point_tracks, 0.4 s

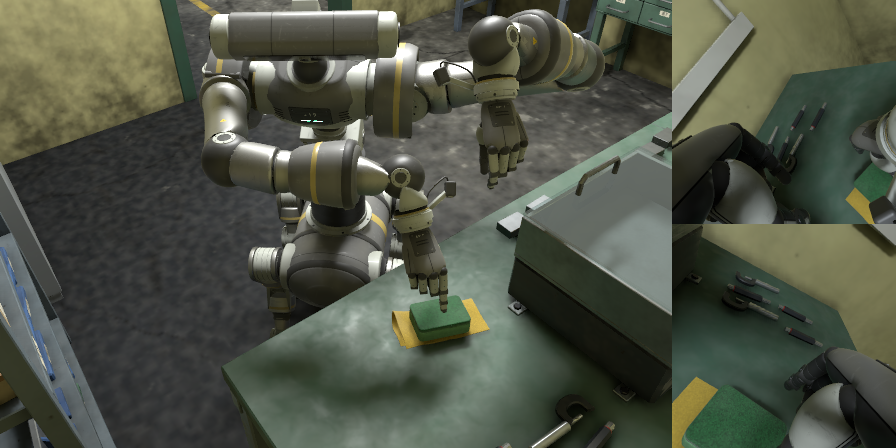R 169 109 991, 18 73 66, 19 63 -75, 52, tips 12 -6 105, 13 81 106, 5 37 62, -8 34 55, -18 32 50. L 239 -76 914, 4 75 66, -9 -65 75, 14, tips 12 -21 104, 13 -58 105, 5 -37 63, -8 -34 56, -18 -33 50. Camera 1697, -4 -75 -66
0: (429.6, 237.0, 0.911)
1: (427.9, 272.4, 1.018)
2: (441.5, 302.9, 0.964)
3: (0.012, -0.006, 0.105)
4: (0.013, 0.081, 0.106)
5: (0.005, 0.037, 0.062)
6: (-0.008, 0.034, 0.055)
7: (-0.018, 0.032, 0.050)
10: (497.8, 107.0, 0.835)
11: (484.0, 168.1, 0.927)
12: (490.2, 180.9, 0.901)
13: (0.012, -0.021, 0.104)
14: (0.013, -0.058, 0.105)
15: (0.005, -0.037, 0.063)
16: (-0.008, -0.034, 0.056)
17: (-0.018, -0.033, 0.050)

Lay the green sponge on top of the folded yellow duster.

0: (398.0, 200.6, 0.877)
1: (399.6, 241.0, 0.983)
2: (412.0, 271.0, 0.929)
4: (0.012, 0.085, 0.105)
10: (497.6, 106.9, 0.835)
11: (483.8, 168.0, 0.927)
12: (490.0, 180.8, 0.901)
14: (0.012, -0.058, 0.105)
16: (-0.008, -0.034, 0.055)
17: (-0.017, -0.033, 0.050)
